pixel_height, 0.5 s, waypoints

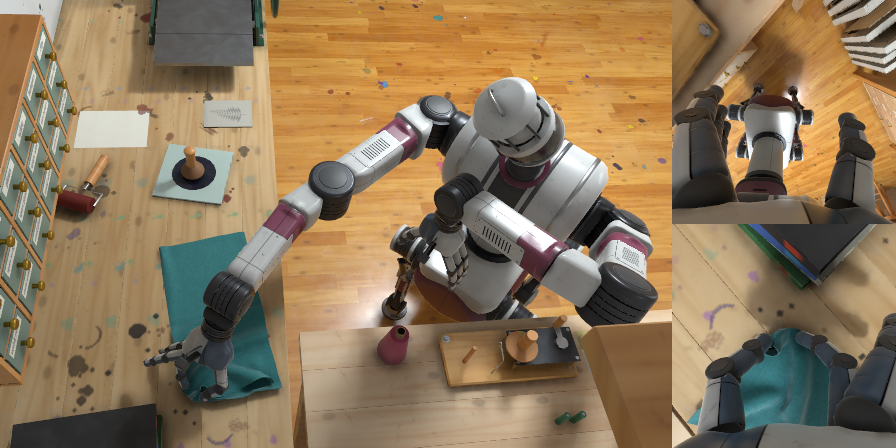R -161 1154 364, -28 84 -46, -86 0 51, 27, tips 0 -23 145, 23 103 129, 0 22 147, -23 102 130. L 319 1083 646, 0 100 0, -78 0 62, 126, tips 0 76 145, 23 -74 147, 0 -74 147, -23 -74 147. Camera 1189, 8 83 55, 99 -10 0

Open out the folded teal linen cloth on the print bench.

R196380067500503499496t500502501i500500501m500499500r500502499 L429258105
